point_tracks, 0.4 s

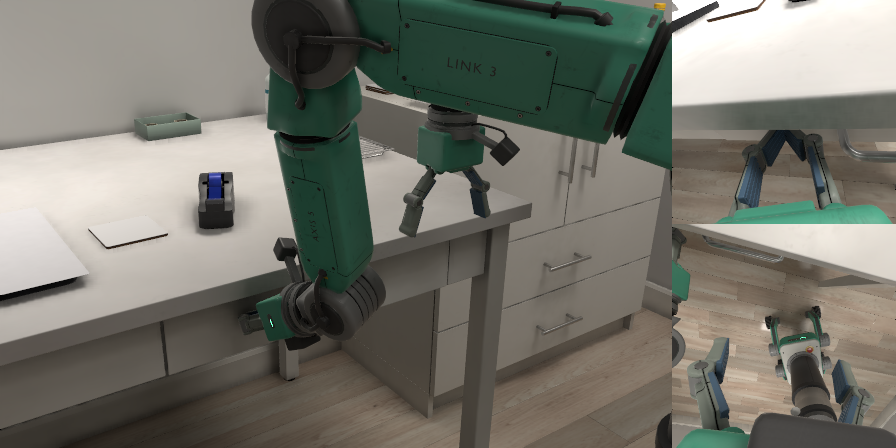R 148 0 943, 0 93 37, 84 -20 51, 110. L -121 136 980, -61 22 76, 72 -26 65, 0. Base. Camera 524, 0 -93 -37
0: (450.3, 135.8, 0.899)
1: (406.9, 233.0, 0.910)
2: (480.4, 213.5, 0.976)
10: (297.1, 309.2, 0.889)
11: (254.0, 317.9, 0.987)
12: (242.6, 322.8, 0.974)
base: (0.000, 0.000, 0.000)

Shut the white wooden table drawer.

0: (450.1, 135.8, 0.899)
1: (406.8, 233.0, 0.910)
2: (480.3, 213.5, 0.976)
10: (295.2, 307.3, 0.893)
11: (252.5, 316.2, 0.991)
12: (241.2, 321.1, 0.978)
